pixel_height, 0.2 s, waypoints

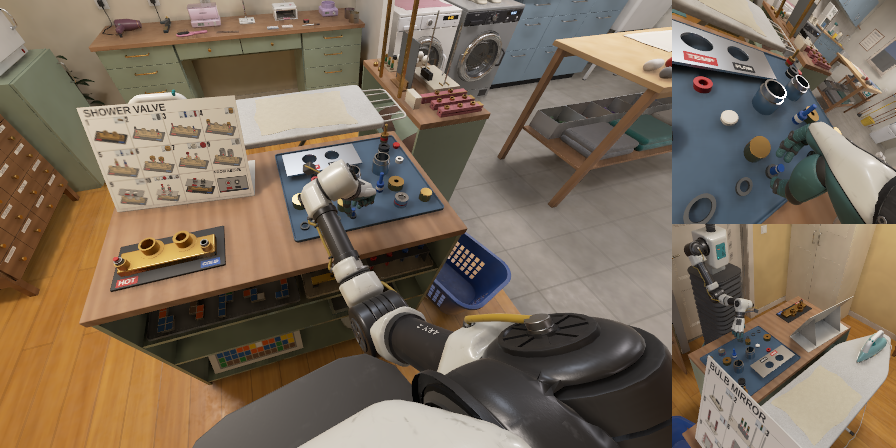R 54 600 553, 0 100 0, 56 0 83, 28, tips 14 26 125, 24 68 125, 6 69 126, -10 40 66, -22 39 60. Base. Head -25 50. Camera 643, 0 77 63, 100 0 0

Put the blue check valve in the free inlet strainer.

R352207042500500500489t501507500i500495500m500494500r500500500l500500500 B500500500 E500500
